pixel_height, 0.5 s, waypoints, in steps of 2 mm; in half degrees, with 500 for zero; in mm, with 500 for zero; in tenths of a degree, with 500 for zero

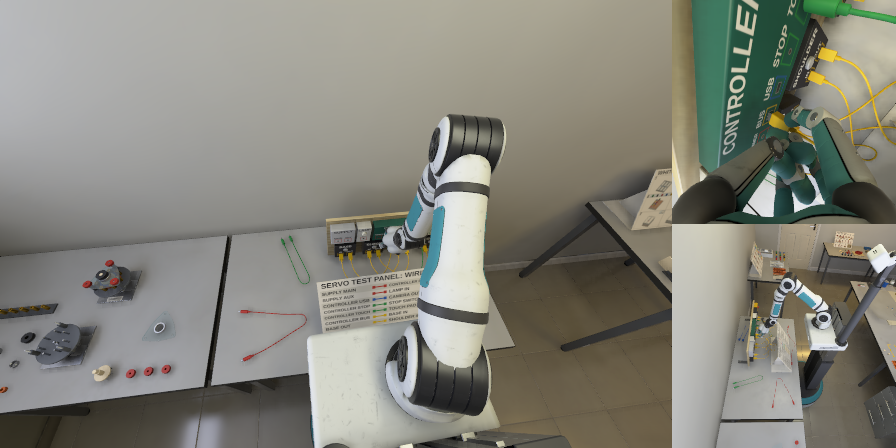R 218 895 580, -5 86 51, -49 42 -76, 23, tips 0 33 86, 13 -4 145, -6 -11 125, -9 11 145, 18 6 101. Base. Camera 1875, 0 80 60, 100 0 0

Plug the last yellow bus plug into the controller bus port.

R389238491501500500499t500495514i482508488m491491482r513485488l502501490 B500500500
